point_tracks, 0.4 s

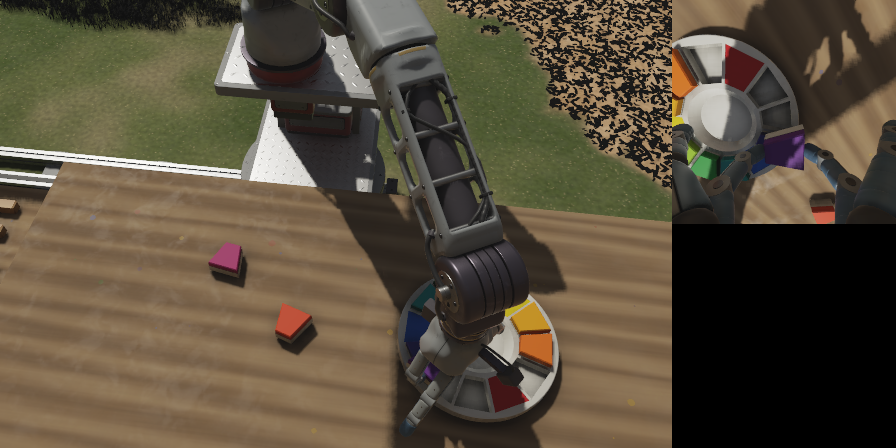R 152 204 830, 0 57 82, -70 58 -41, 126, tips 18 -98 131, 18 104 128, -18 29 147, -18 -29 147. Camera 1716, 0 -58 -82
0: (457.7, 331.9, 0.732)
1: (474.3, 333.7, 0.860)
2: (409.1, 404.9, 0.800)
3: (0.018, -0.098, 0.131)
4: (0.018, 0.104, 0.128)
5: (-0.018, 0.029, 0.147)
6: (-0.018, -0.029, 0.147)

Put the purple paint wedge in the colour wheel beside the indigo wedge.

0: (474.2, 342.0, 0.746)
1: (486.3, 341.4, 0.875)
2: (427.6, 415.4, 0.812)
3: (0.018, -0.098, 0.132)
5: (-0.018, 0.014, 0.143)
6: (-0.018, -0.015, 0.144)
